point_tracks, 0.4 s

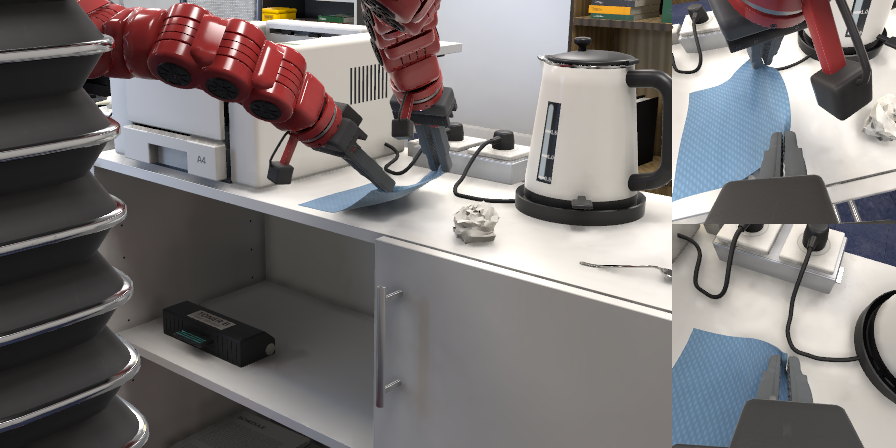R 152 -90 1382, 28 63 73, 88 14 -45, 7. L 64 -57 1280, 59 48 65, 64 23 -74, 2. Camera 1180, 0 -96 -29
0: (422.0, 102.5, 1.295)
1: (430.5, 160.5, 1.388)
2: (447.7, 162.6, 1.376)
10: (329.5, 133.2, 1.202)
11: (387.4, 182.3, 1.272)
12: (376.6, 179.2, 1.288)

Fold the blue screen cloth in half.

0: (434.1, 28.2, 1.254)
1: (441.8, 93.3, 1.347)
2: (459.7, 94.8, 1.335)
10: (339.8, 53.7, 1.161)
11: (398.8, 108.4, 1.232)
12: (388.2, 106.3, 1.247)
